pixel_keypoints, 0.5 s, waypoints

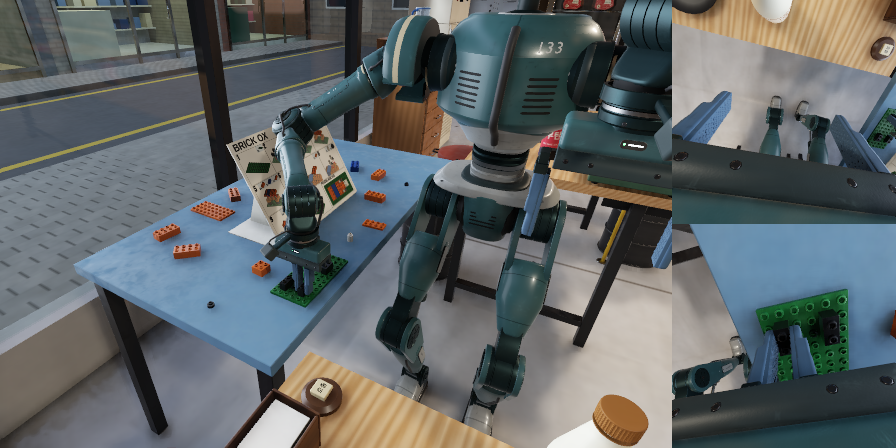R -70 137 854, -1 87 50, -87 -26 43, 15. L 268 14 407, 0 86 50, -87 -25 43, 110. Base. Camera 575, 0 -86 -50

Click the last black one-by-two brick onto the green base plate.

R465527504471597508464593501 L798349500 B500500500
